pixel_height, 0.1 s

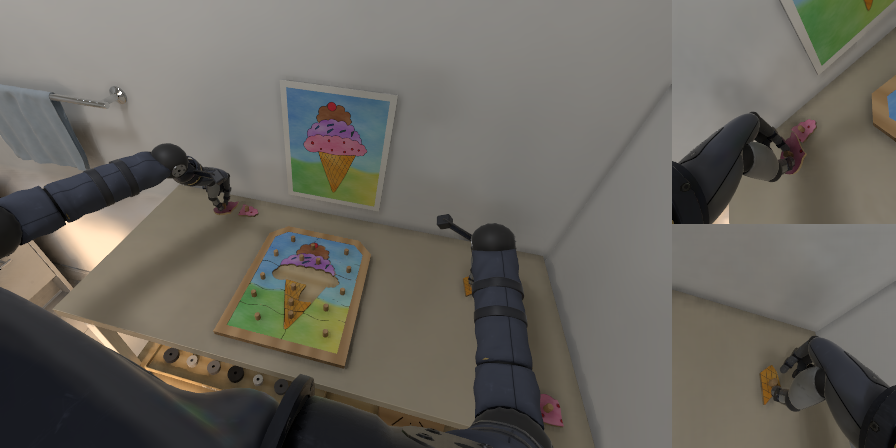R 353 609 487, 0 100 0, 70 0 72, 12, tips 15 28 125, 15 66 125, 6 44 74, -10 40 66, -22 39 60. L -287 587 696, 0 100 1, -34 1 -94, 0, tips 15 -36 124, 16 -59 126, 7 -44 64, -10 -42 58, -21 -41 52. Base. Camera 656, 2 68 73, 100 -4 0

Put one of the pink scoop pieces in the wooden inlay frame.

R476274047500500500501t500500500i500501500m500500500r500500499l500500500 L231211069500505500499t501493498i501507498m500500500r500501501l501501501 B500500500
